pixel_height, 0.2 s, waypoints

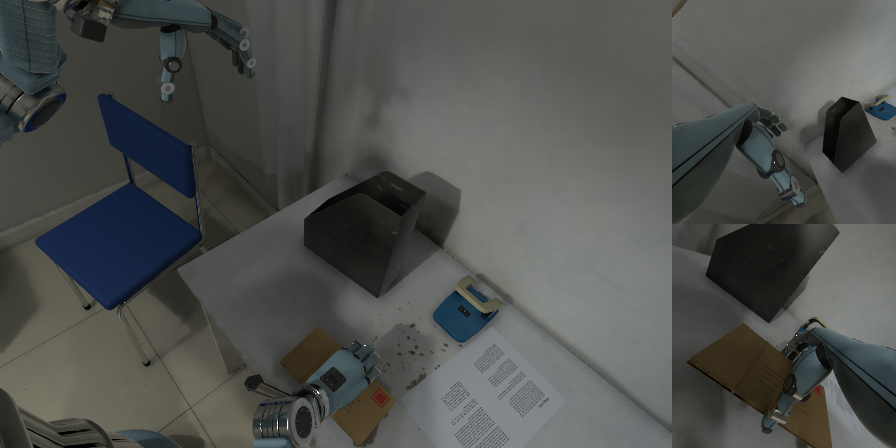R 66 812 282, 0 100 0, 68 0 73, 108, tips 16 21 126, 25 148 128, 6 148 127, -11 148 122, -28 145 106. L -169 329 551, 0 100 0, -74 0 -67, 108, tips 16 -23 126, 25 -155 127, 7 -155 127, -11 -156 122, -28 -156 103. Camera 875, 5 76 65, 100 -7 0

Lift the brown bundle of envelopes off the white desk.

R339377064499501500487t500508502i500495501m500493501r500498500l500501500 L207081544500500500489t500491501i500512500m500512500r500512500l500508503
